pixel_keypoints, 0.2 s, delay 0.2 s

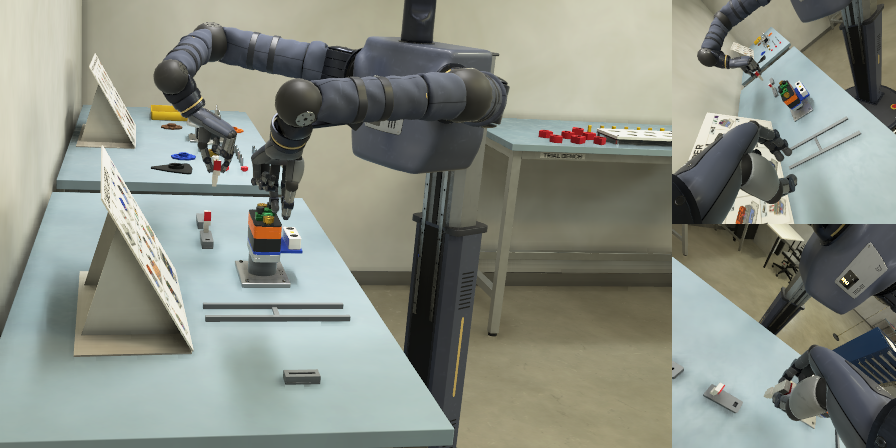R -264 -126 2074, -7 96 26, 98 2 21, 3, tips 15 35 124, 16 60 125, 7 45 62, -10 43 56, -22 42 51. L -89 -27 1588, -8 96 26, 29 27 -92, 26, tips 14 -26 124, 24 -67 125, 6 -67 125, -10 -40 66, -22 -39 60. Base. Camera 1490, 8 -96 -27

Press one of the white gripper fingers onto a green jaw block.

R409337455403421456411421455t501515495i502486495m500500500r500500500l501499501 L452372500450482498443469501t500500500i500500500m500500500r500500500l500500500 B500500500
